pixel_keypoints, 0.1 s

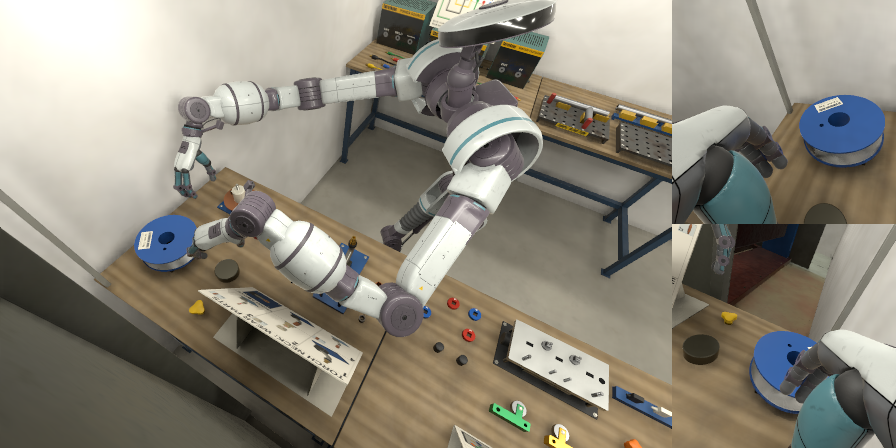R -474 -138 1103, 12 68 72, -48 68 -56, 78, tips 22 9 154, 30 107 155, 6 108 154. L -333 65 906, -12 40 91, 96 -18 20, 83, tips 21 -7 153, 30 -110 155, 6 -110 154. Base. Camera 1000, 6 -59 -80

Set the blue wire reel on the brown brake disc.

R343401499371434492343457494t500496500i500502500m500501500 L356519510387533512348543509t500501500i500499500m500500500
